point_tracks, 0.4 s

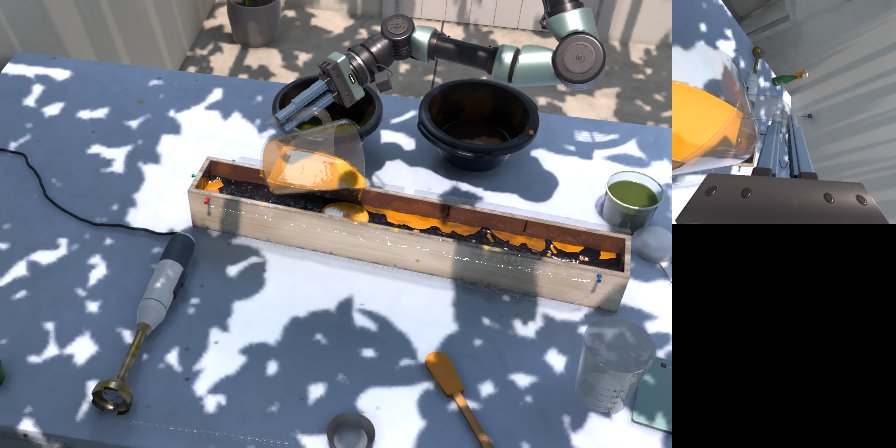R -82 -170 1435, -77 60 -20, -42 -72 -55, 10. Camera 1143, 1 -71 -70
0: (341.6, 77.8, 1.459)
1: (289.1, 126.5, 1.443)
2: (281.0, 112.3, 1.427)

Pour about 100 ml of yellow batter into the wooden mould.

0: (344.7, 78.1, 1.458)
1: (291.0, 124.5, 1.440)
2: (285.5, 114.9, 1.429)
